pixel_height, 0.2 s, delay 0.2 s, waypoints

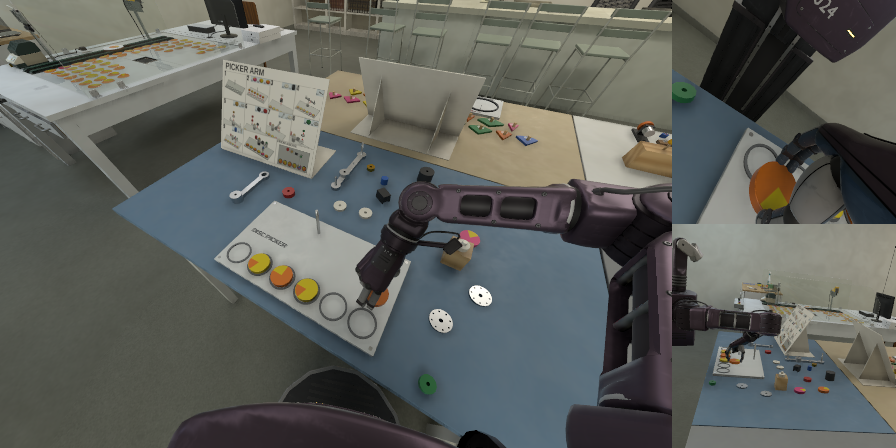R 81 434 178, 0 100 0, -67 0 -74, 44, tips 12 10 104, 20 67 105, 5 68 105, -8 35 47, -18 35 43. Base. Camera 508, 0 78 63, 100 0 0

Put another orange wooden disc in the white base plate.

R367308064500447500485t502518497i499491499m500490498r500499501l500500500 B500500500
